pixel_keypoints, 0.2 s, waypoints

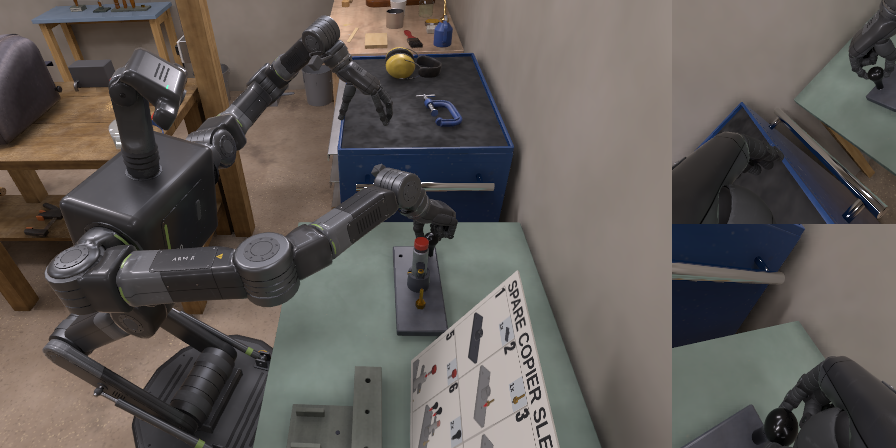R 218 35 1077, 6 76 65, 90 -33 30, 13, tips 15 28 124, 15 68 125, 6 45 69, -10 42 62, -22 40 57. L 70 -270 1196, 5 77 64, -95 -15 26, 96, tips 15 12 123, 21 -106 124, 4 -106 125, -13 -107 122, -28 -104 102. Base. Camera 1617, -6 -77 -64

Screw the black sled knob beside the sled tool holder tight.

R597457498586524497600516499t501495499i499505500m500500499r500500499l500500500 L526272499505338499549344499 B500499499
